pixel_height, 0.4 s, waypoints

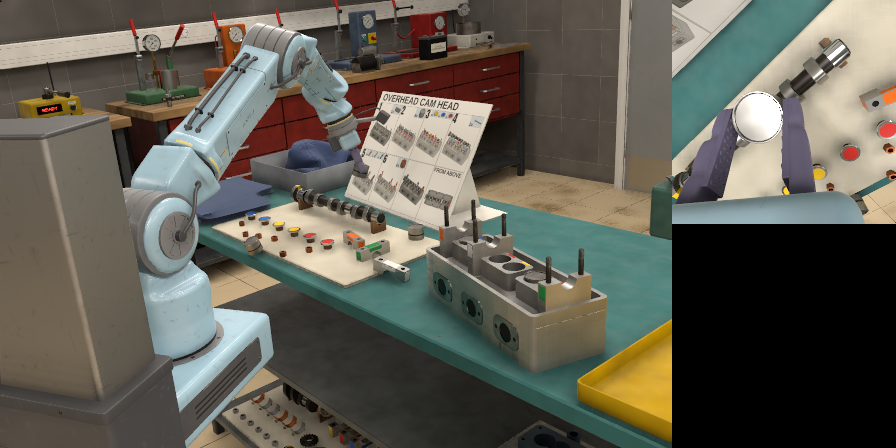R 23 383 1546, 34 94 3, 11 -1 -99, 34. Base. Camera 535, -3 32 95, 100 9 0

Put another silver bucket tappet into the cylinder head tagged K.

R377163176499556498491 B500500500
